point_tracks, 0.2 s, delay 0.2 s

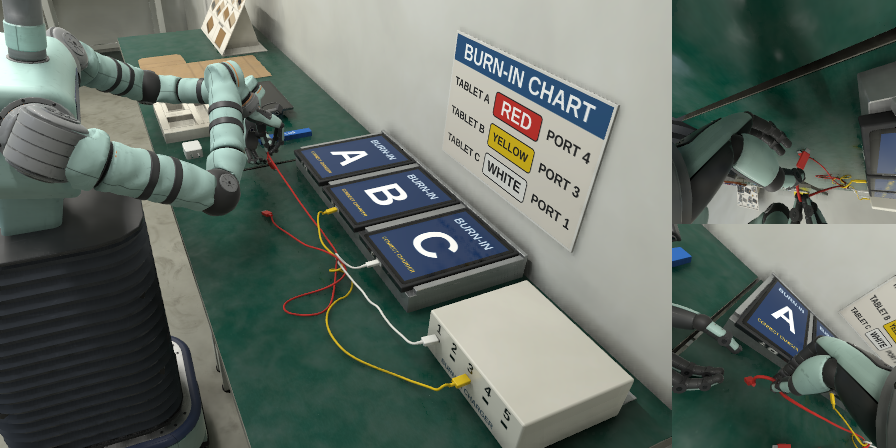R -160 -181 1312, -5 82 57, 98 -5 17, 0, tips 11 36 105, 14 44 106, 4 42 106. L -178 -182 1387, 56 51 -65, 50 -84 -23, 30, tips 13 -18 104, 18 -61 105, 3 -60 105. Base. Camera 720, 0 -82 -58
0: (268.0, 100.8, 1.244)
1: (264.6, 148.2, 1.310)
2: (273.0, 148.0, 1.314)
3: (0.011, 0.036, 0.105)
4: (0.014, 0.044, 0.106)
5: (0.004, 0.042, 0.106)
10: (243.8, 132.6, 1.465)
11: (269.8, 143.1, 1.381)
12: (260.8, 160.0, 1.393)
13: (0.013, -0.018, 0.104)
14: (0.018, -0.061, 0.105)
15: (0.003, -0.060, 0.105)
base: (0.000, 0.000, 0.000)

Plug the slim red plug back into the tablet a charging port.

0: (267.1, 101.0, 1.243)
1: (263.7, 147.8, 1.311)
2: (272.0, 148.3, 1.311)
3: (0.014, 0.056, 0.098)
4: (0.016, 0.031, 0.101)
5: (0.004, 0.035, 0.102)
10: (241.3, 140.1, 1.457)
11: (269.6, 149.0, 1.377)
12: (259.4, 165.8, 1.382)
15: (0.003, -0.061, 0.105)
